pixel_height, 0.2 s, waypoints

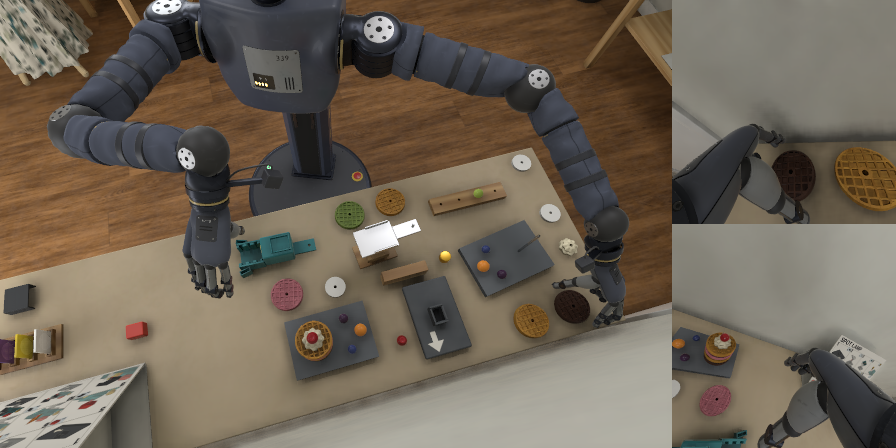R -199 671 205, 0 100 0, -13 0 -99, 96, tips 15 -12 123, 21 106 124, 4 106 125, -13 107 122, -28 104 102. L 541 898 168, -21 96 -18, -68 0 74, 96, tips 15 11 123, 23 -102 126, 6 -104 126, -10 -40 66, -22 -40 59. Camera 932, -2 92 38, 100 2 0

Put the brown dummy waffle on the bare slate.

L574303017500500499500t500500500i501498500m500500500r500500499l500500500
